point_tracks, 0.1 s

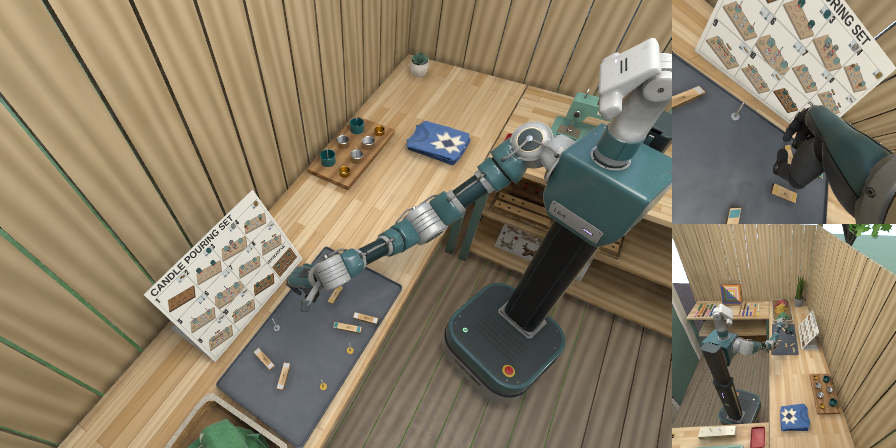R -91 209 1211, 7 61 79, -85 -38 37, 4, tips 17 33 106, 18 61 108, 6 43 74, -10 41 66, -21 39 60. Base. Camera 1187, -6 -61 -79
0: (297.8, 273.6, 1.116)
1: (306.9, 296.9, 1.206)
2: (300.1, 293.2, 1.215)
3: (0.017, 0.033, 0.106)
4: (0.018, 0.061, 0.108)
5: (0.006, 0.043, 0.074)
6: (-0.010, 0.041, 0.066)
7: (-0.021, 0.039, 0.060)
base: (0.000, 0.000, 0.000)

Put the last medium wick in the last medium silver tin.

0: (297.6, 273.7, 1.116)
1: (306.8, 297.0, 1.206)
2: (300.0, 293.3, 1.215)
6: (-0.010, 0.041, 0.065)
7: (-0.022, 0.039, 0.059)
base: (0.039, -0.008, 0.002)
